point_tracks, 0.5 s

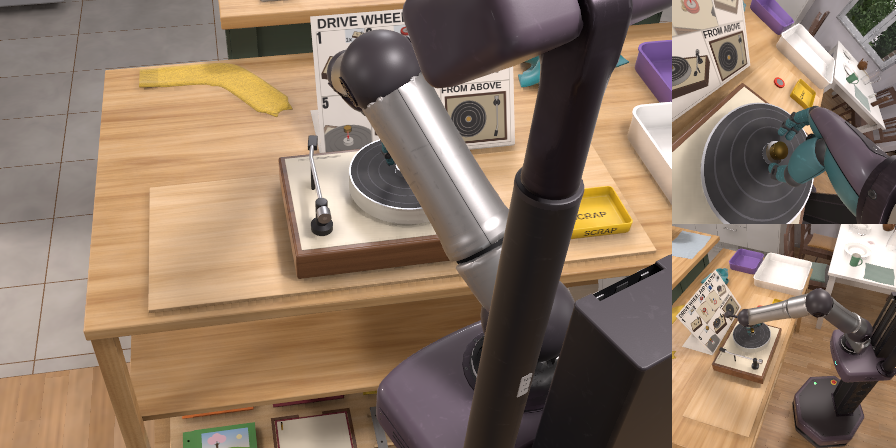R 131 -123 1510, 0 72 70, 98 -15 15, 46, tips 15 16 124, 24 77 126, 7 78 125, -10 40 66, -21 39 60. Base. Camera 1112, 0 -72 -69
0: (410.8, 102.0, 1.427)
1: (388.9, 158.1, 1.505)
2: (423.7, 153.3, 1.516)
3: (0.015, 0.016, 0.124)
4: (0.024, 0.077, 0.126)
5: (0.007, 0.078, 0.125)
6: (-0.010, 0.040, 0.066)
7: (-0.021, 0.039, 0.060)
base: (0.000, 0.000, 0.000)

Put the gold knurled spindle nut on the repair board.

0: (409.3, 102.0, 1.428)
1: (392.0, 148.0, 1.528)
2: (418.7, 164.5, 1.494)
3: (0.016, 0.016, 0.124)
